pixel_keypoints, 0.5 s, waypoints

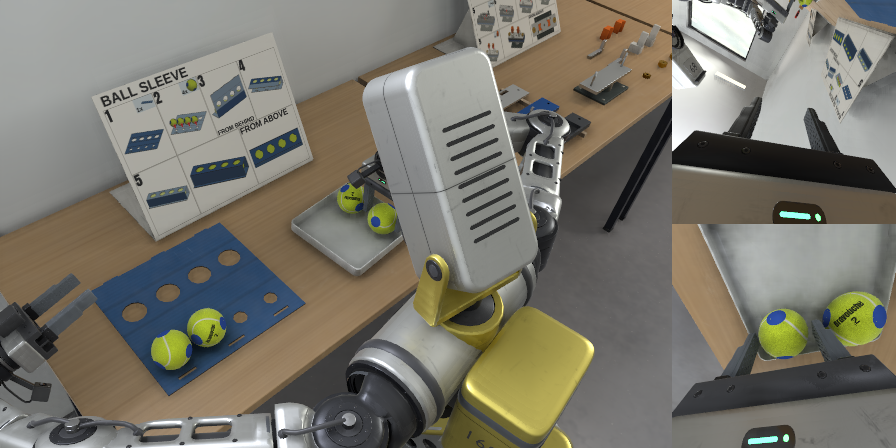R 99 -18 1241, -6 71 70, -73 -51 46, 74. L -388 101 903, 67 -64 38, -66 -27 70, 60. Base. Camera 899, 6 -71 -70

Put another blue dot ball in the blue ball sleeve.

R554424504564507504529473504 L174683500234585500253612500 B500500500
